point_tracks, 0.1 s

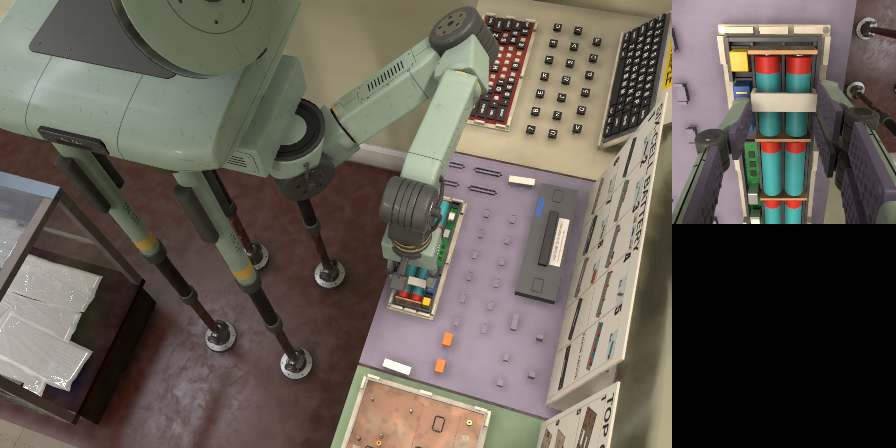R 135 87 1220, 12 47 87, -94 -23 26, 46. Camera 1991, -12 -47 -87
0: (410.9, 242.5, 1.115)
1: (431.6, 278.1, 1.211)
2: (394.7, 268.7, 1.228)

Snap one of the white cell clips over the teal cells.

0: (410.9, 243.8, 1.119)
1: (429.2, 278.7, 1.216)
2: (397.2, 270.4, 1.231)
